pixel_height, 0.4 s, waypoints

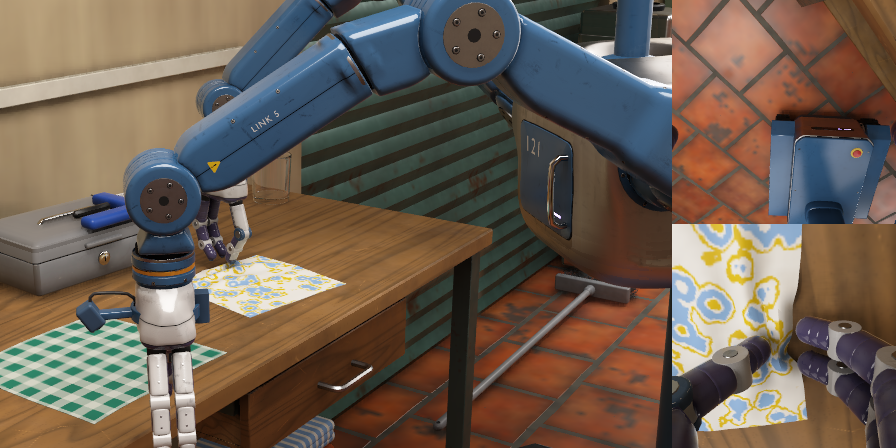R -171 535 1608, 0 100 0, -72 0 69, 15, tips 0 -17 146, 12 15 147, -12 16 147. L -160 497 964, 0 100 0, -22 0 98, 126, tips 0 75 145, 12 -74 147, -12 -74 147. Camera 567, 0 29 96, 100 -1 0

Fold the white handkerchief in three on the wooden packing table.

R224259016t500500500i500500500m500500500 L168417070500500500500
